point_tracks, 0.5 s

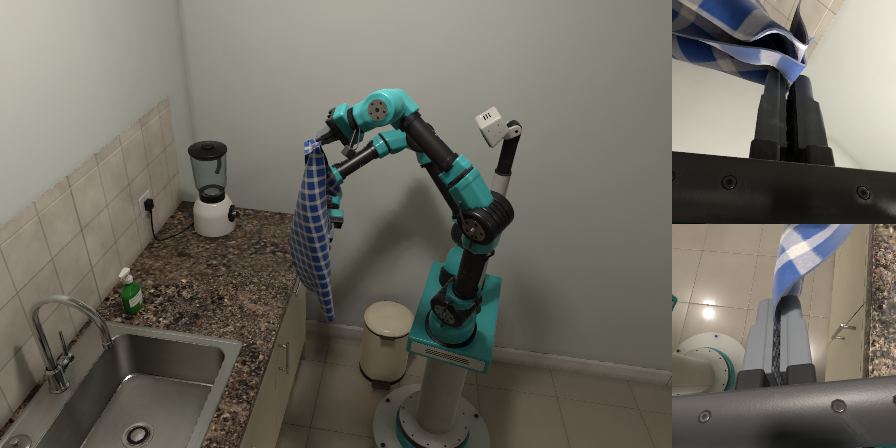R -25 47 1807, -1 89 -45, -99 -8 -14, 2. L -35 -226 1338, -79 29 53, -58 -64 -51, 4. Camera 2135, 5 -83 -55
0: (328.5, 206.5, 1.861)
1: (331.1, 236.7, 1.809)
2: (324.9, 236.2, 1.805)
10: (359.2, 118.0, 1.274)
11: (318.7, 133.1, 1.332)
12: (324.1, 139.6, 1.345)

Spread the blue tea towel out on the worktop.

0: (340.1, 175.2, 1.870)
1: (335.9, 207.1, 1.846)
2: (330.5, 205.8, 1.843)
10: (349.7, 151.3, 1.247)
11: (313.4, 164.9, 1.322)
12: (318.6, 169.9, 1.331)
